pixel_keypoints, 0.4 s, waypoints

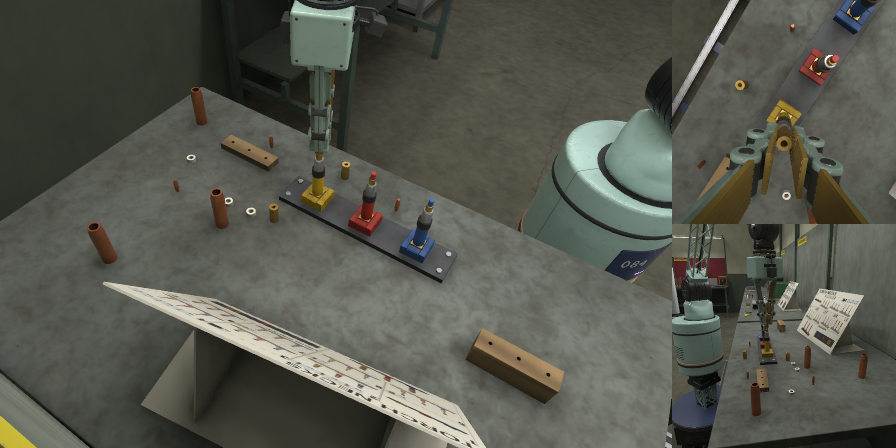R -27 -155 813, -6 64 76, -11 75 -65, 17. Base. Camera 699, 6 -64 -76

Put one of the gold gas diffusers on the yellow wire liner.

R486287514485370506483381519 B500500500
